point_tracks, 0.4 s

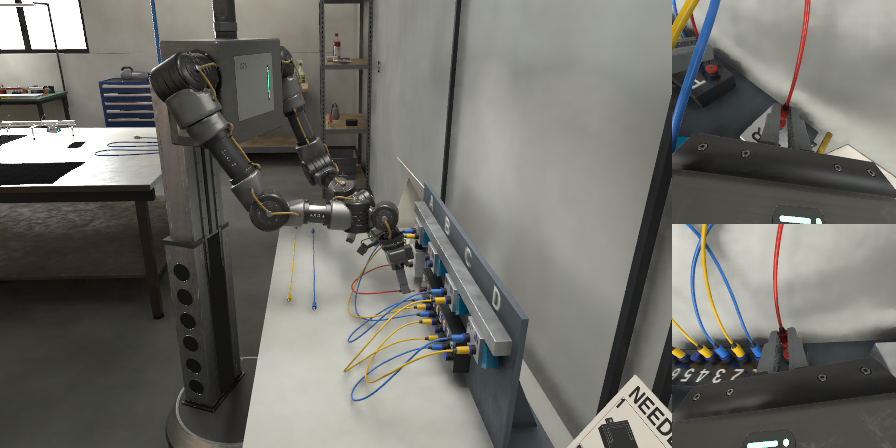R 187 175 1369, 27 95 18, -3 -18 98, 12. L 182 115 1522, 52 85 -11, -3 15 99, 12. Base. Camera 731, 0 -93 -37
0: (392.6, 245.9, 1.347)
1: (404.5, 288.8, 1.354)
2: (402.5, 285.3, 1.385)
10: (374.0, 227.5, 1.536)
11: (394.2, 261.3, 1.538)
12: (395.7, 260.5, 1.506)
base: (0.000, 0.000, 0.000)

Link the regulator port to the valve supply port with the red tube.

0: (399.8, 245.5, 1.348)
1: (411.7, 287.6, 1.360)
2: (410.4, 285.4, 1.380)
10: (380.2, 227.1, 1.536)
11: (400.6, 260.8, 1.533)
12: (401.7, 260.3, 1.513)
